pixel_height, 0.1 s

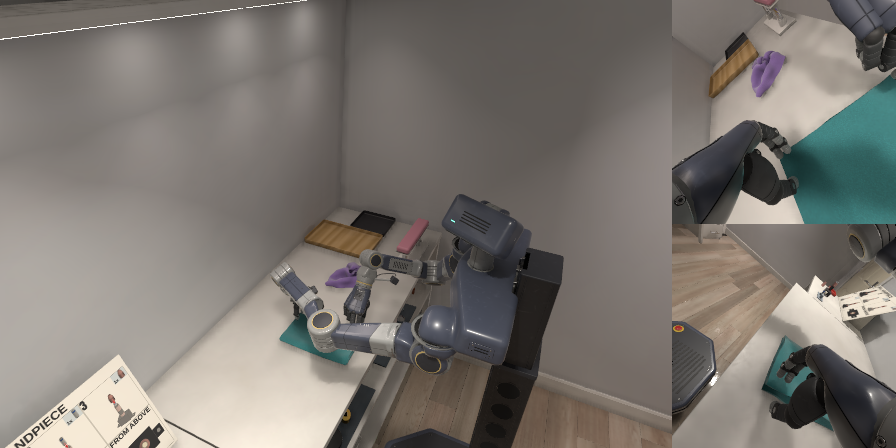R 111 1126 1208, 0 100 0, -44 0 -90, 35, tips 15 22 125, 24 71 126, 6 72 126, -10 40 66, -22 40 59. L -101 1127 1262, -6 99 -13, -44 -15 -89, 34, tips 15 -22 124, 24 -72 125, 6 -72 125, -10 -41 66, -21 -39 60. Base. Camera 1179, 1 51 86, 100 -2 0

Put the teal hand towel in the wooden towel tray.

R358323053501500501509t500493500i500508500m500508500r500500499l500500499 L300312052501500500511t500509500i500491500m500491500r500500500l500500499 B500500500
